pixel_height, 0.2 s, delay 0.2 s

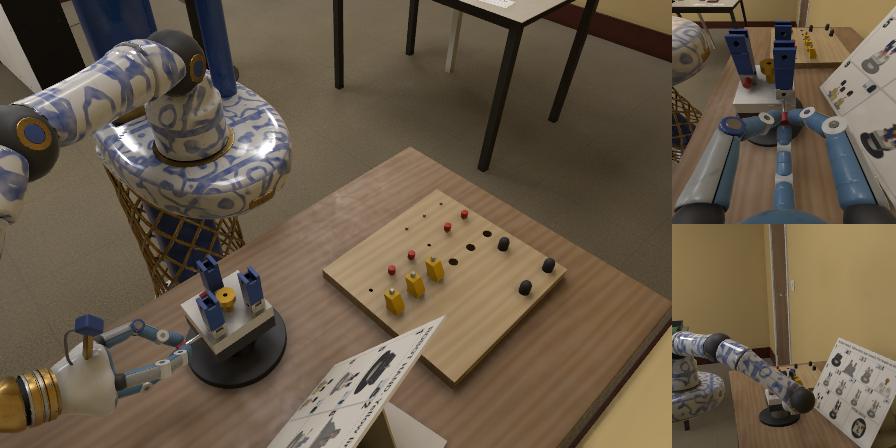R -223 592 355, 71 40 58, 40 45 -80, 8, tips 0 -12 146, 12 7 146, -9 6 145. Base. Camera 704, -1 71 71, 100 2 0

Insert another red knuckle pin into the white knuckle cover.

R178349112499500501492t500508496i491491494m505497497 B500500500
